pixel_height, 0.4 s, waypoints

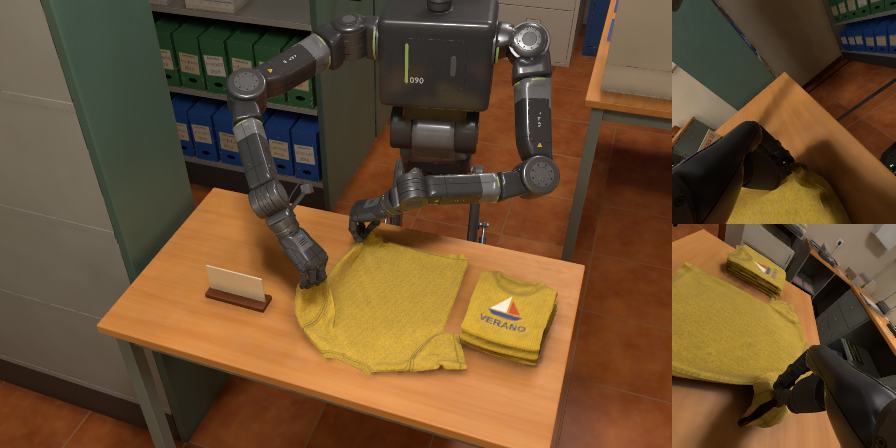R -107 1164 1217, -1 100 6, 75 4 -66, 0, tips 16 41 125, 22 51 126, 7 50 125, -13 47 122, -28 49 109. L 14 1209 1424, -13 99 6, 91 14 -38, 0, tips 14 -43 123, 22 -52 126, 5 -44 124, -12 -47 122, -28 -49 109. Base. Camera 1260, -3 64 77, 100 5 0

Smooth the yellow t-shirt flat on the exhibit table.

R332277111501489502500t506545471i495474486m498489494r500500500l500501500 L371231058503500506500t507460474i496529485m500509494r500500499l500500500 B500500500
